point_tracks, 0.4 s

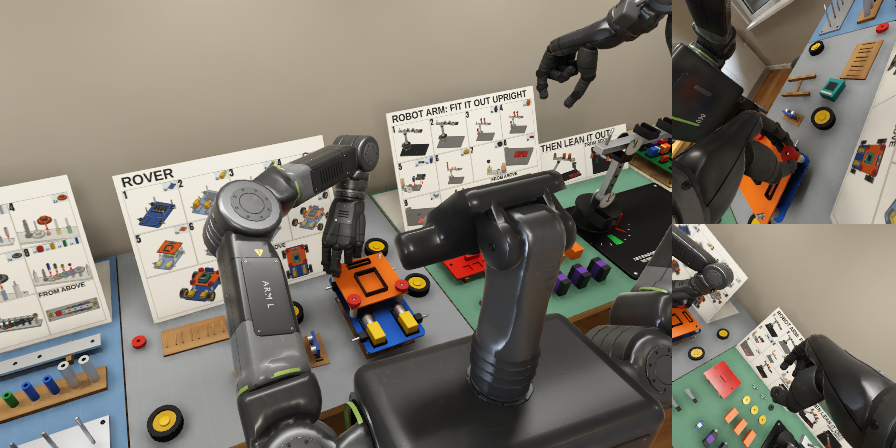R 387 -224 814, -1 77 64, -67 -48 57, 17, tips 15 24 124, 15 69 126, 6 44 74, -10 40 66, -21 40 59. L -1 80 927, 0 77 63, 22 -62 75, 17, tips 16 -29 125, 24 -62 126, 6 -61 125, -10 -43 56, -22 -42 51. Base. Camera 758, 0 -77 -64
0: (579.8, 23.1, 0.738)
1: (566.4, 98.2, 0.804)
2: (546.3, 91.3, 0.825)
3: (0.015, 0.024, 0.124)
4: (0.015, 0.069, 0.126)
5: (0.006, 0.044, 0.074)
6: (-0.010, 0.040, 0.066)
7: (-0.021, 0.040, 0.059)
10: (334.5, 215.8, 0.851)
11: (336.5, 256.8, 0.941)
12: (332.5, 269.5, 0.913)
13: (0.016, -0.029, 0.125)
14: (0.024, -0.062, 0.126)
15: (0.006, -0.061, 0.125)
16: (-0.010, -0.043, 0.056)
17: (-0.022, -0.042, 0.051)
base: (0.000, 0.000, 0.000)

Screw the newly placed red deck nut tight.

0: (579.7, 22.7, 0.736)
1: (566.5, 98.0, 0.803)
2: (546.0, 91.0, 0.824)
3: (0.016, 0.024, 0.125)
4: (0.015, 0.068, 0.125)
7: (-0.021, 0.039, 0.060)
10: (334.2, 215.5, 0.850)
11: (336.4, 259.0, 0.935)
12: (331.5, 266.2, 0.919)
13: (0.016, -0.044, 0.121)
14: (0.023, -0.054, 0.124)
15: (0.006, -0.058, 0.124)
16: (-0.011, -0.043, 0.056)
17: (-0.021, -0.041, 0.052)
